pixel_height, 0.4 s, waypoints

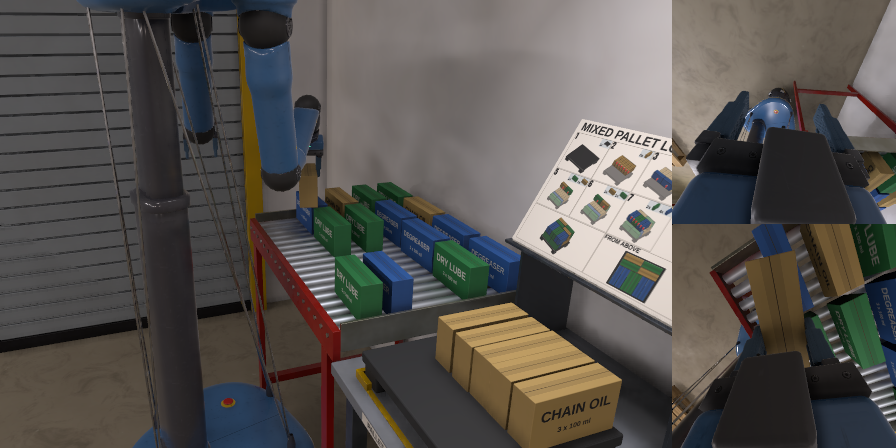R -86 471 1776, -2 95 31, 100 0 7, 55. L -505 503 2143, 0 100 0, 97 0 25, 94. Base. Camera 687, 0 34 94, 100 -1 0

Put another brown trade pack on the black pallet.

R349174232494548500490 L200153184 B500500500
